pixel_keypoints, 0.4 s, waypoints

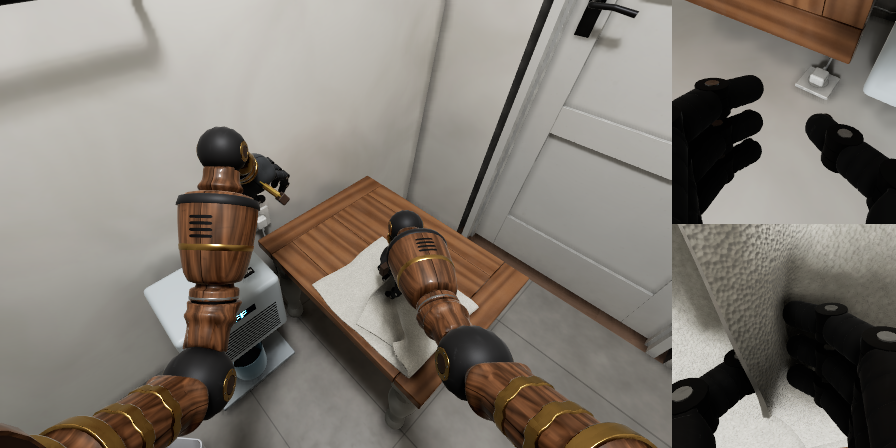R 153 168 916, -1 69 72, 62 57 -54, 3, tips 0 -12 145, 23 9 146, 0 10 147, -23 8 146. L -156 -76 762, 10 17 98, -65 76 -7, 26, tips 0 23 145, 23 -21 146, 0 -21 146, -23 -21 146. Head 3 46. Camera 1264, 0 -70 -72

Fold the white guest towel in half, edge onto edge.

R561550500553587498557593502t500502499i500499500m500498499r500501500 L412425502423462502438436502t500501500i500500500m500499500r500500500
